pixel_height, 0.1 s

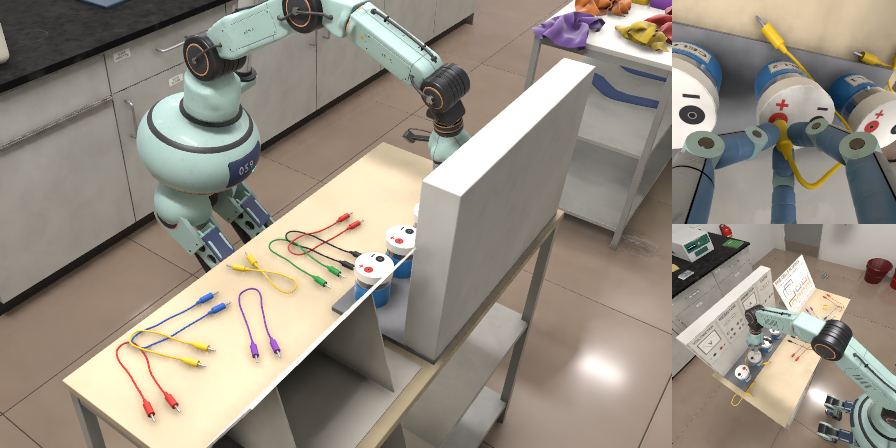R 278 854 1268, 21 97 15, 77 -26 58, 7, tips 0 -13 145, 11 5 145, -9 5 144. Base. Camera 984, 1 61 79, 100 -2 0

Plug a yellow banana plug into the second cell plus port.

R453181126500500500497t500517491i479487484m521489485 B500500500
